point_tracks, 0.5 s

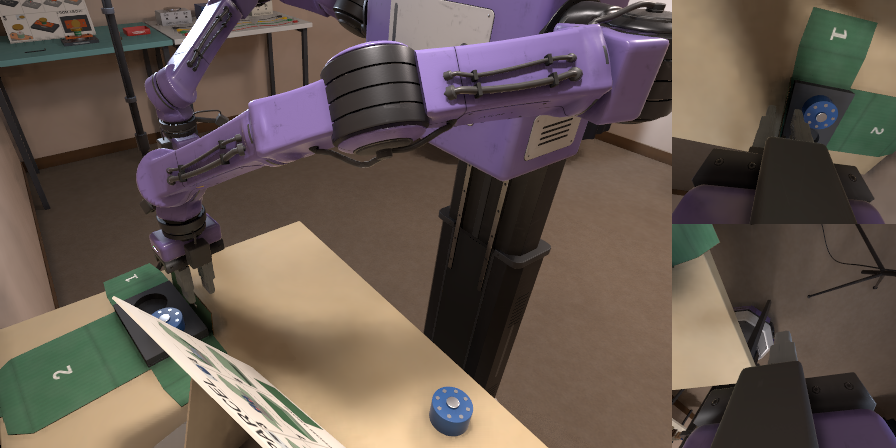R -315 -85 972, -1 82 57, -59 -46 66, 0. L -230 107 745, -1 82 57, -76 36 -54, 24. Base. Camera 589, 1 -82 -57
0: (179.4, 132.3, 0.904)
1: (191.8, 186.0, 0.965)
2: (188.3, 182.3, 0.978)
10: (183.9, 228.8, 0.676)
11: (184.8, 293.4, 0.733)
12: (209.3, 281.7, 0.756)
base: (0.000, 0.000, 0.000)

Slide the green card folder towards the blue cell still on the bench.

0: (179.4, 132.4, 0.903)
1: (191.7, 186.1, 0.965)
2: (188.2, 182.4, 0.978)
10: (186.3, 246.3, 0.690)
11: (187.0, 308.3, 0.746)
12: (211.0, 296.4, 0.770)
